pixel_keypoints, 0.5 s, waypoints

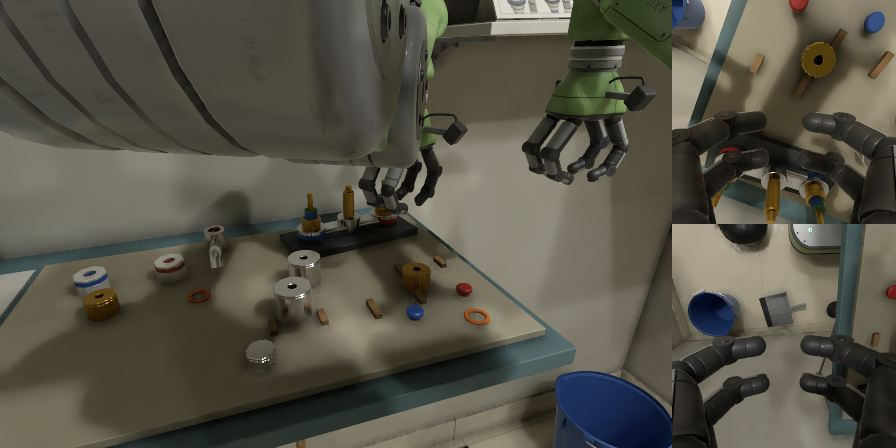R 337 -63 583, 3 92 40, -97 12 -21, 26, tips 19 -21 131, 18 21 131, -18 21 130, -18 -21 130. L 99 -25 613, 3 91 42, -70 31 -64, 27, tips 19 22 131, 18 -21 130, -18 -21 130, -18 21 131. Base. Camera 336, -3 -91 -41

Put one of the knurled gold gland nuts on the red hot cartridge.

R752314505747440505720445506t500499500i500501500m500500500r500500500 L585408411566535434594530397t500500500i500500500m500500500r500500500 B500500500
